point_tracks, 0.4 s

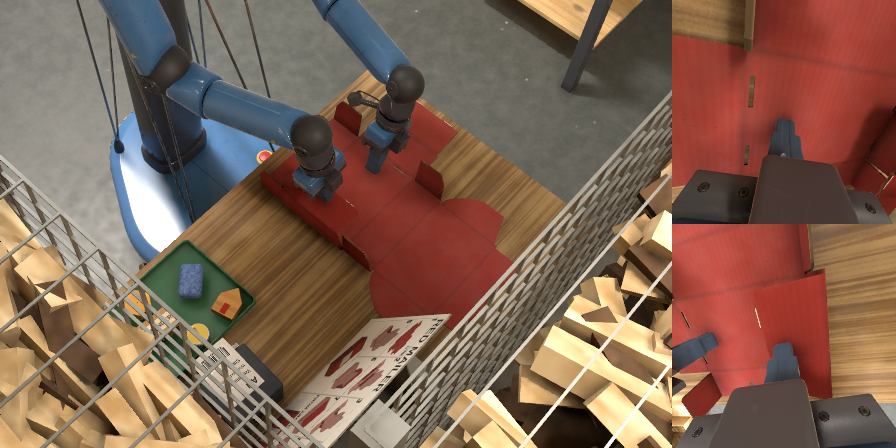R -22 -61 1901, 9 42 90, -67 70 -26, 0. L 79 -122 2023, -25 66 71, -63 45 -64, 0. Base. Camera 2503, 4 -48 -87
0: (317.1, 163.1, 1.793)
1: (327.1, 188.5, 1.904)
2: (320.3, 195.6, 1.899)
10: (389.0, 122.8, 1.938)
11: (369.8, 166.8, 2.017)
12: (375.5, 162.8, 2.030)
base: (0.000, 0.000, 0.000)

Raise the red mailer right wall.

0: (336.3, 150.6, 1.802)
1: (345.5, 172.0, 1.916)
2: (338.8, 179.1, 1.912)
10: (388.3, 125.1, 1.944)
11: (368.9, 168.7, 2.023)
12: (374.8, 164.7, 2.036)
